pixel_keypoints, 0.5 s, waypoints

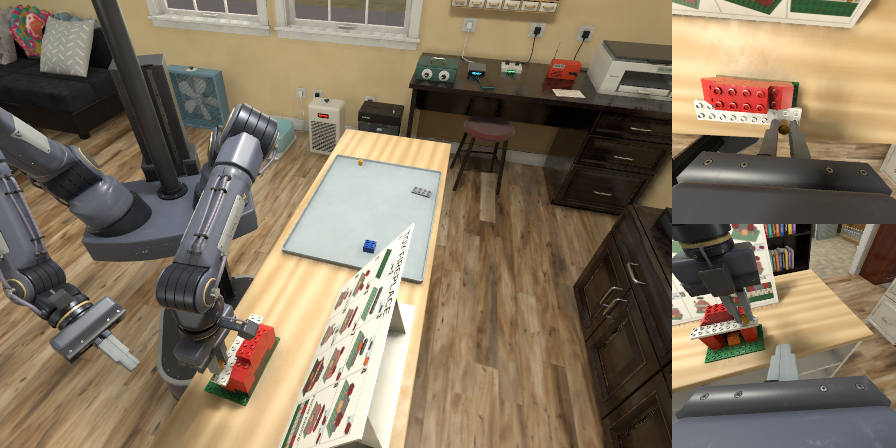R -373 253 676, 74 67 4, -49 58 -66, 0. L -224 264 710, 0 75 66, -33 63 -71, 15. Base. Camera 765, 0 -75 -66

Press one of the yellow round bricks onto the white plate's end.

R245641500301697503290715497 L368654504379714511385700496 B500500500
